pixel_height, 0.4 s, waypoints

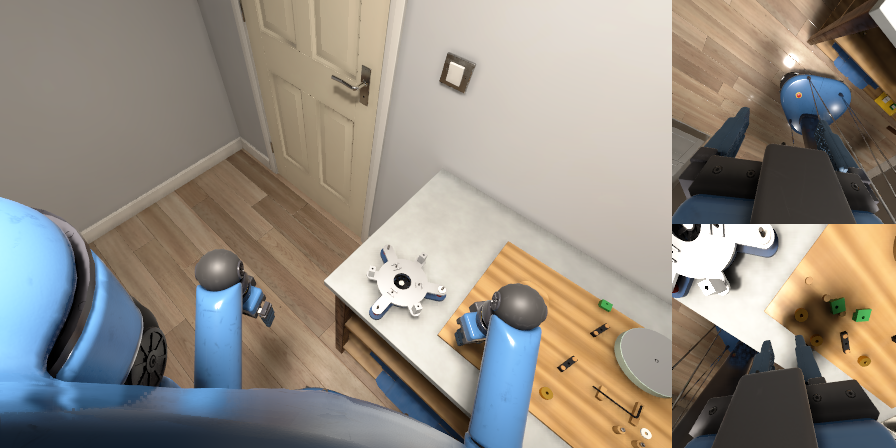R 296 730 186, 0 100 4, 99 0 11, 32. L -200 726 240, 0 100 0, 95 0 -31, 94. Base. Camera 836, 0 83 56, 100 0 0

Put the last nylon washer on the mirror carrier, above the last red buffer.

R541368104498476497500 L248312110 B500500500
